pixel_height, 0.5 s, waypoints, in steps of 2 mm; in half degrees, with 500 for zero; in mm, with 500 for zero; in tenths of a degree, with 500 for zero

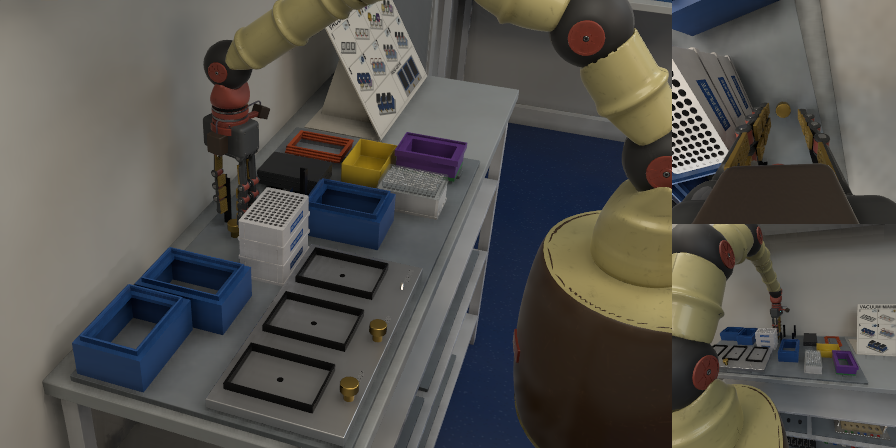R -164 818 1346, 0 100 -1, -83 1 56, 46. Base. Camera 1752, 2 53 85, 100 -3 0

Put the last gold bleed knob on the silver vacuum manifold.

R233220452501500500500 B500500500
